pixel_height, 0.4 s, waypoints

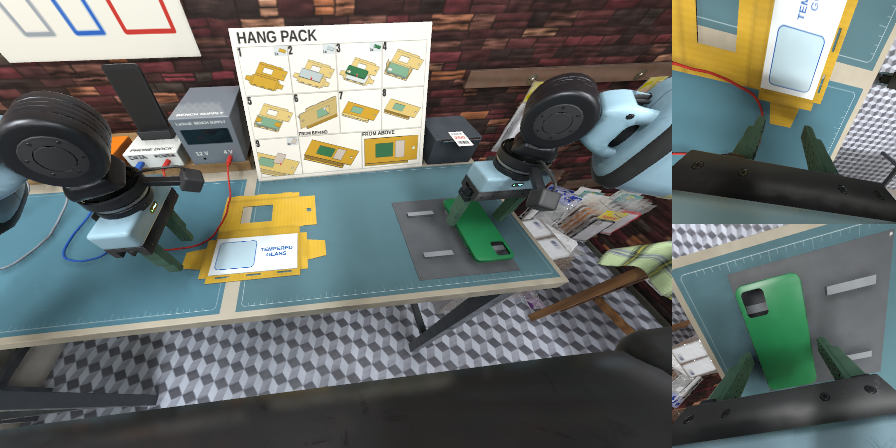R 280 343 287, 0 100 0, -99 0 -11, 88. L -271 331 203, 0 100 0, 11 0 -99, 50. Base. Head -6 52. Camera 374, 0 79 62, 100 0 0

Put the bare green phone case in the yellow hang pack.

R473218022 L178249043 B500500500
